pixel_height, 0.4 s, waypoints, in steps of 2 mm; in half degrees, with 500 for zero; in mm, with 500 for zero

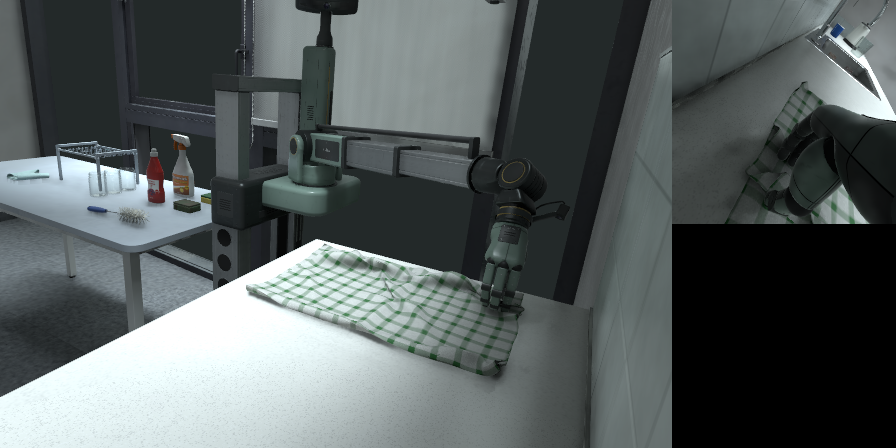R 334 363 744, -1 100 -1, -44 -1 -90, 39, tips 15 20 124, 21 73 125, 4 74 125, -13 73 122. Camera 1292, 2 30 95, 100 -7 0

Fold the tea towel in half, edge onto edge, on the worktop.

R503299463500500500488t500505500i500493500m500494500r500493500
